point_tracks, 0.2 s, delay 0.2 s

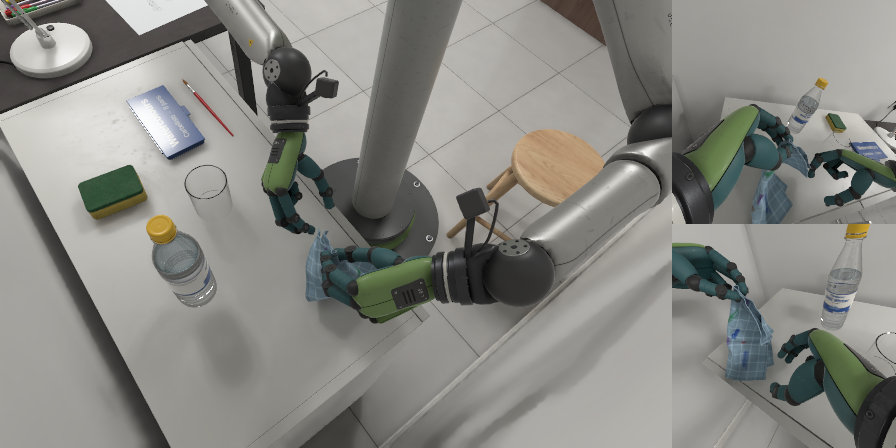R -31 -16 710, 50 70 50, -62 70 -36, 41, tips 15 19 124, 24 75 126, 6 74 125, -10 40 66, -21 39 60. L 0 44 578, -59 -29 75, 74 -56 36, 0, tips 15 -43 122, 23 -57 125, 6 -54 124, -10 -43 56, -22 -42 51. Camera 684, 6 -48 -87
0: (273.1, 155.4, 0.649)
1: (327.4, 200.5, 0.720)
2: (303.6, 226.4, 0.699)
3: (0.015, 0.019, 0.124)
4: (0.024, 0.075, 0.126)
5: (0.006, 0.074, 0.125)
6: (-0.010, 0.040, 0.066)
7: (-0.021, 0.039, 0.060)
10: (399.1, 294.0, 0.488)
11: (340.9, 251.8, 0.582)
12: (329.7, 260.7, 0.575)
13: (0.015, -0.043, 0.122)
14: (0.023, -0.057, 0.125)
15: (0.006, -0.054, 0.124)
16: (-0.010, -0.043, 0.056)
17: (-0.022, -0.042, 0.051)

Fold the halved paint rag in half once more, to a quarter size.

0: (278.6, 187.5, 0.639)
1: (330.2, 215.2, 0.730)
2: (314.0, 246.2, 0.710)
3: (0.014, 0.018, 0.124)
6: (-0.009, 0.040, 0.066)
10: (399.2, 294.1, 0.488)
11: (341.0, 251.9, 0.582)
12: (329.8, 260.8, 0.574)
13: (0.016, -0.051, 0.119)
14: (0.022, -0.051, 0.123)
15: (0.006, -0.051, 0.122)
16: (-0.010, -0.044, 0.056)
17: (-0.021, -0.042, 0.051)
